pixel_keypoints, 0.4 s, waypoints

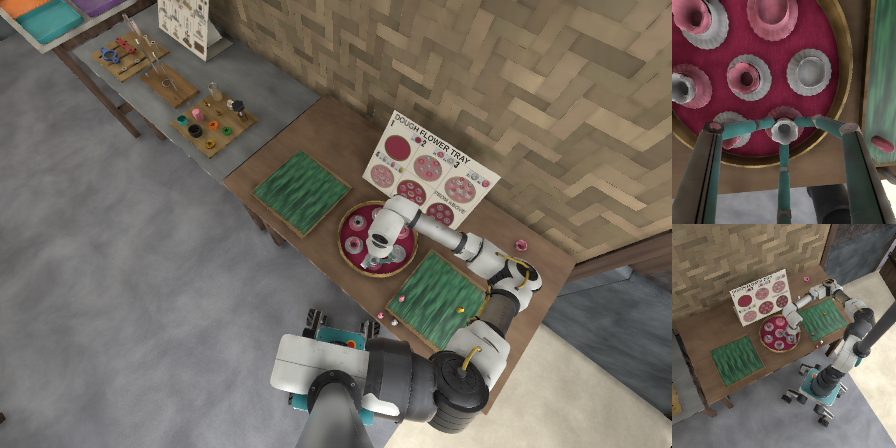R 138 126 1079, 1 39 92, 21 90 -39, 36, tips 0 -24 199, 21 12 199, -22 13 200. Base. Camera 1077, 0 -39 -92

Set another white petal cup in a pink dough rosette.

R544530471538534476542559471t500493500i506504500m494504500 B500500500
